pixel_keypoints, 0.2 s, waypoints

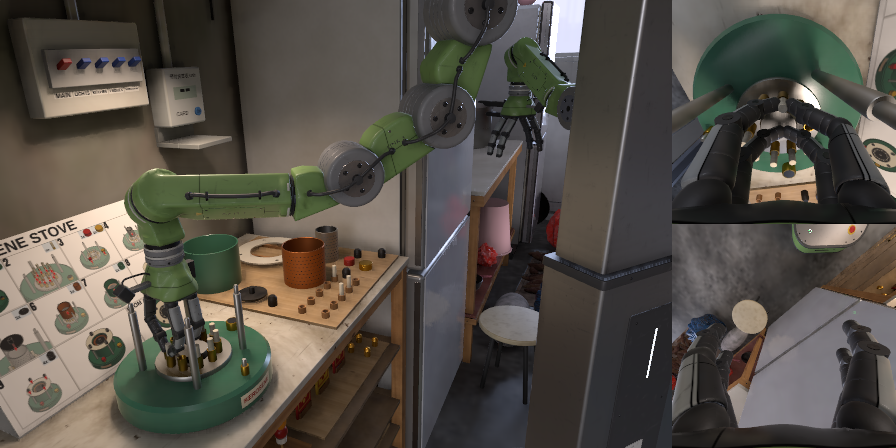R 513 -215 1389, 4 95 32, -91 17 -38, 126, tips 18 -74 147, 18 74 147, -18 74 147, -18 -74 147. L -270 200 826, 2 95 31, -80 -17 58, 3, tips 18 8 146, 18 -11 146, -18 -5 145, -18 5 145. Base. Camera 542, -4 -94 -33

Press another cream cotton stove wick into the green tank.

R679323500695383500656391500 L334589505342682505349686509t500477487i501536479m500530480r500470480 B500500500
